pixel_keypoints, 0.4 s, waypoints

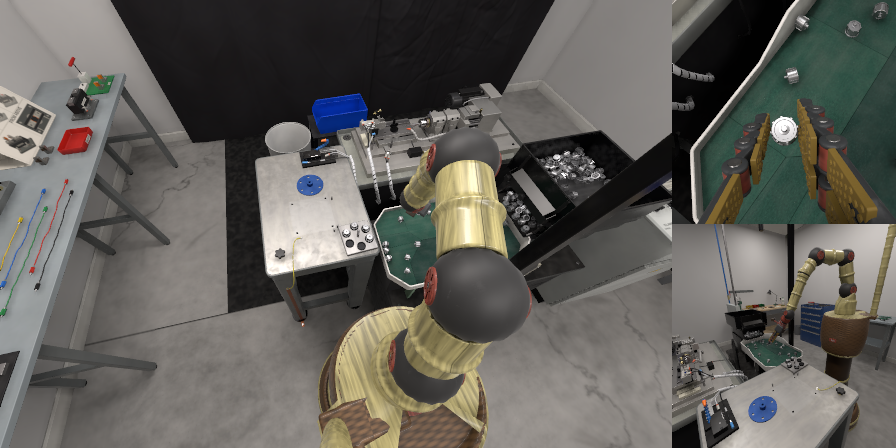R 350 -64 1124, 37 5 93, 76 55 -34, 26. Base. Camera 1035, 0 -53 -85

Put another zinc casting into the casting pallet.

R548491457549489461553492470 B500500500
